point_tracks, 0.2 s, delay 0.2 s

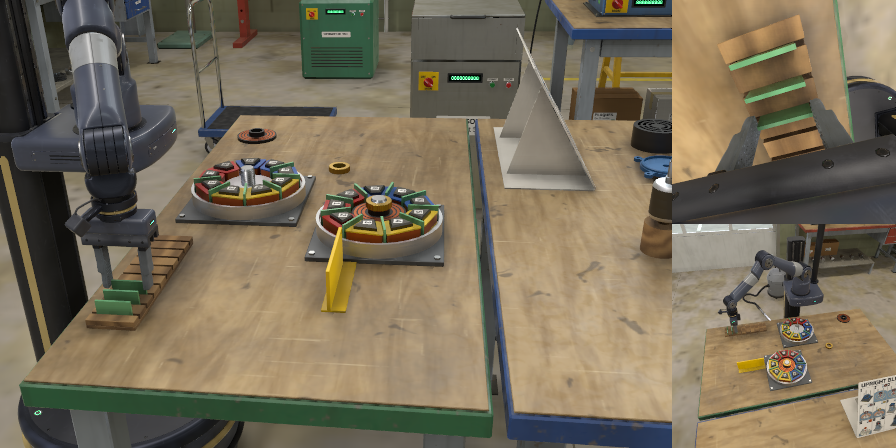R -342 92 1221, 2 90 43, -99 -4 14, 58. Base. Camera 641, -3 -90 -43
0: (115.6, 212.5, 1.170)
1: (149.3, 280.2, 1.216)
2: (104.1, 278.0, 1.227)
base: (0.000, 0.000, 0.000)

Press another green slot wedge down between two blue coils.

0: (115.7, 210.4, 1.170)
1: (146.8, 278.2, 1.216)
2: (106.7, 276.3, 1.225)
